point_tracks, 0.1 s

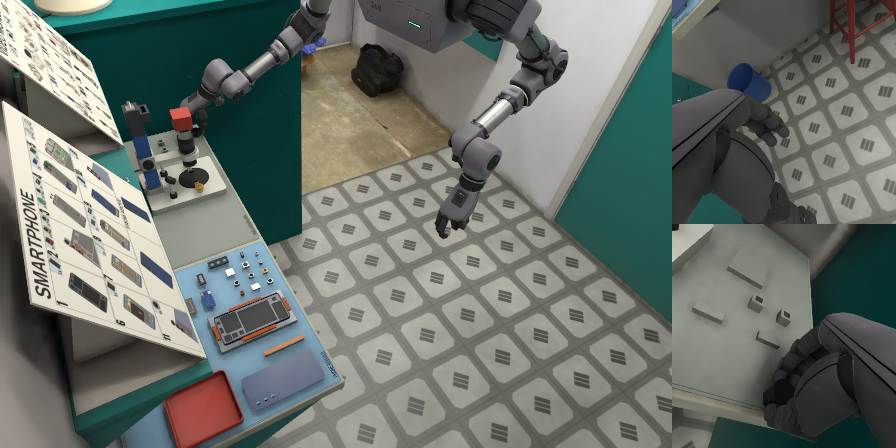R -473 -313 1604, -5 68 73, -97 14 -20, 21, tips 15 27 124, 22 62 125, 5 64 125, -11 40 65, -27 38 58. L 332 -6 1334, 27 53 80, 74 -65 18, 79, tips 15 0 124, 25 -93 125, 5 -94 126, -11 -40 66, -27 -38 59. Base. Camera 1857, 5 -68 -73
0: (188.5, 99.3, 1.516)
1: (200.9, 129.6, 1.608)
2: (188.5, 130.8, 1.600)
3: (0.015, 0.027, 0.124)
4: (0.022, 0.062, 0.125)
5: (0.005, 0.064, 0.125)
6: (-0.011, 0.040, 0.065)
7: (-0.027, 0.038, 0.058)
10: (450.2, 196.2, 1.238)
11: (465.5, 209.6, 1.343)
12: (440.9, 232.2, 1.326)
13: (0.015, 0.000, 0.124)
14: (0.025, -0.093, 0.125)
15: (0.005, -0.094, 0.126)
16: (-0.011, -0.040, 0.066)
17: (-0.027, -0.038, 0.059)
base: (0.000, 0.000, 0.000)

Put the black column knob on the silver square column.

0: (187.4, 96.1, 1.505)
1: (197.7, 126.9, 1.596)
2: (190.0, 127.7, 1.591)
3: (0.017, 0.049, 0.118)
4: (0.021, 0.052, 0.122)
5: (0.005, 0.056, 0.122)
6: (-0.011, 0.040, 0.062)
7: (-0.027, 0.038, 0.057)
10: (450.1, 196.2, 1.238)
11: (465.4, 209.6, 1.344)
12: (440.8, 232.2, 1.326)
14: (0.025, -0.094, 0.125)
16: (-0.012, -0.041, 0.065)
17: (-0.027, -0.038, 0.060)
